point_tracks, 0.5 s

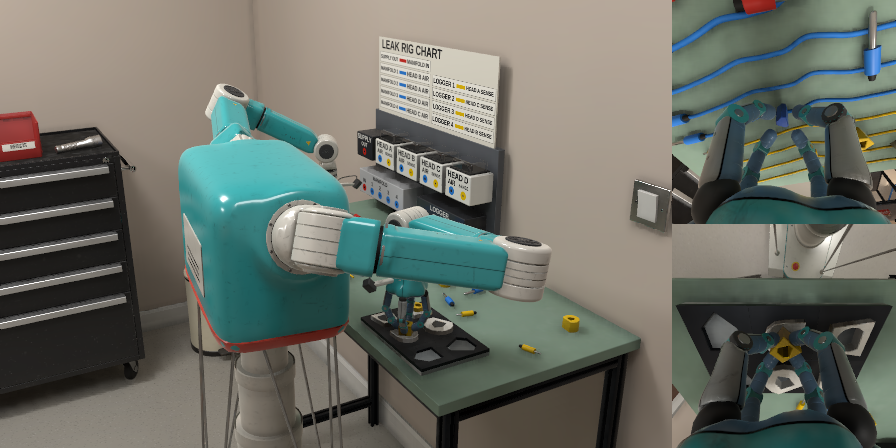R 143 205 1480, 1 94 34, 31 -33 89, 18, tips 0 -15 122, 17 0 123, 0 16 123, -16 0 122. L -24 -7 2068, 2 94 35, 82 18 -54, 29, tips 0 21 122, 21 0 121, 0 -21 121, -21 0 121. Base. Camera 752, -2 -94 -35
0: (406.5, 269.4, 1.439)
1: (403.0, 327.8, 1.463)
2: (407.2, 319.4, 1.497)
3: (0.000, -0.015, 0.122)
4: (0.017, 0.000, 0.123)
5: (0.000, 0.016, 0.123)
6: (-0.016, 0.000, 0.122)
10: (325.6, 180.1, 2.027)
11: (333.8, 222.1, 2.055)
12: (319.7, 219.1, 2.081)
13: (0.000, 0.021, 0.122)
14: (0.021, 0.000, 0.121)
15: (0.000, -0.021, 0.121)
16: (-0.021, 0.000, 0.121)
base: (0.000, 0.000, 0.000)

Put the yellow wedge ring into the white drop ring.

0: (406.4, 270.6, 1.439)
1: (403.8, 327.2, 1.470)
2: (406.3, 322.2, 1.490)
3: (0.000, -0.002, 0.115)
4: (-0.005, 0.000, 0.110)
5: (0.001, -0.005, 0.111)
6: (0.004, 0.000, 0.111)
10: (325.7, 181.4, 2.028)
11: (332.7, 223.1, 2.058)
12: (320.9, 220.5, 2.080)
13: (0.000, 0.019, 0.122)
14: (0.018, 0.000, 0.122)
15: (0.000, -0.018, 0.122)
16: (-0.018, 0.000, 0.122)
